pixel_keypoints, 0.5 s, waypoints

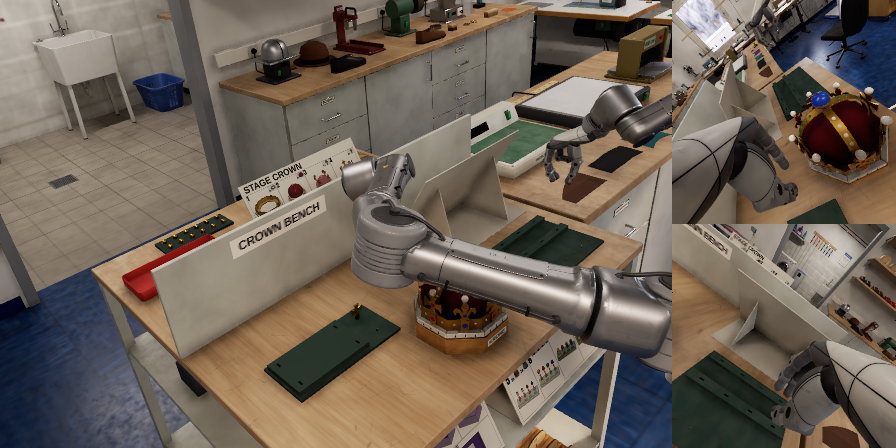R 574 -119 1462, 11 86 50, -66 -31 68, 20, tips 16 33 134, 26 69 136, 7 69 135, -11 44 71. L 142 66 1313, 1 90 43, -68 32 -66, 11, tips 15 -31 134, 17 -69 136, 7 -47 81, -11 -43 71. Base. Camera 1797, -11 -86 -50

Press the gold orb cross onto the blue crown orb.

R727363500729431501716427498t500499500i500500500m500500500r500500500 L534494521535565524536558523t500495499i500506499m500499500r500499499 B500500500
